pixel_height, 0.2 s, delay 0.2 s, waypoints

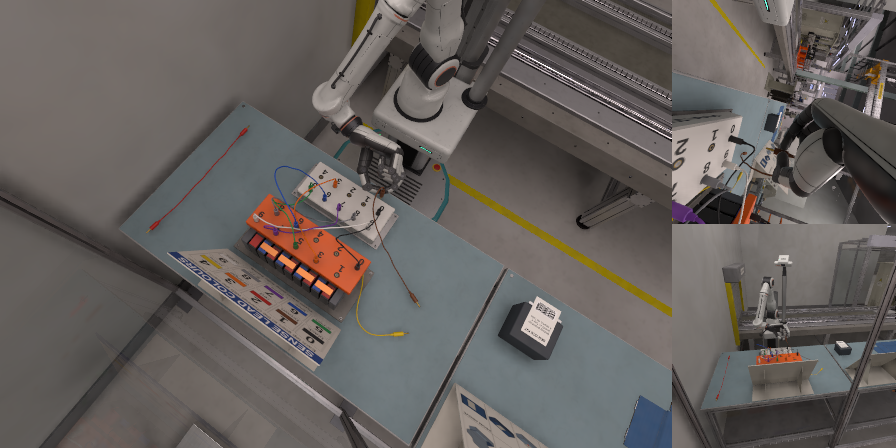R 185 951 445, 8 42 -90, 100 -3 7, 0, tips 25 51 156, 27 78 158, 9 63 90, -14 61 80, -32 60 73. Base. Camera 1113, 5 94 35, 100 -5 0

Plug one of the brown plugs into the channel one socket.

R368195127501502500500t500507497i501493496m500500500r500500500l501499501 B500500500
